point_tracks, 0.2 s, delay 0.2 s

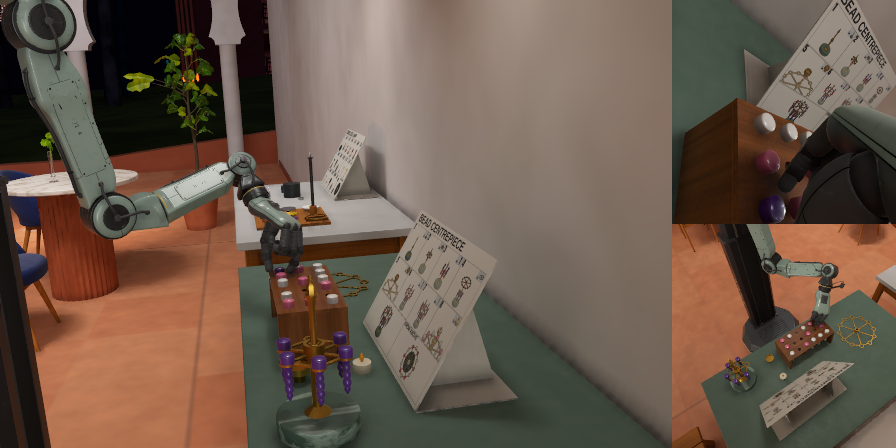R -135 100 1557, -7 100 -5, 89 4 -45, 22, tips 19 28 149, 20 85 150, 8 52 90, -13 49 79. Camera 594, -5 -97 -23
0: (282.6, 214.8, 1.563)
1: (271.5, 263.8, 1.566)
2: (286.3, 265.0, 1.547)
3: (0.019, 0.028, 0.149)
4: (0.020, 0.085, 0.150)
5: (0.008, 0.052, 0.090)
6: (-0.013, 0.049, 0.079)

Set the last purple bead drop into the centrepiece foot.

0: (282.4, 215.6, 1.565)
1: (272.6, 264.7, 1.566)
2: (284.7, 265.6, 1.551)
3: (0.020, 0.034, 0.148)
4: (0.021, 0.079, 0.149)
5: (0.008, 0.052, 0.087)
6: (-0.013, 0.048, 0.077)
